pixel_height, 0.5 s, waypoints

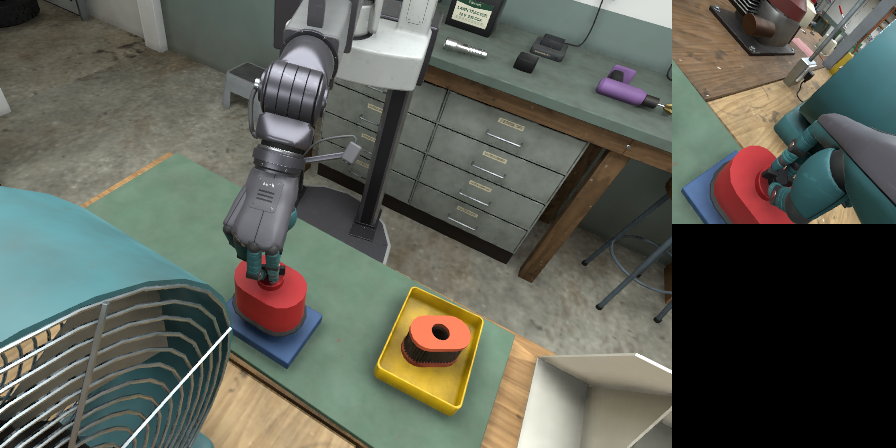R -30 455 353, 1 100 0, -25 0 -97, 10, tips 14 35 122, 23 59 122, 6 60 123, -8 29 64, -17 31 56. Camera 610, 9 71 70, 99 -13 0

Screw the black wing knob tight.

R270266156501543500490t502514495i499496499m500493497r500500499l500500500
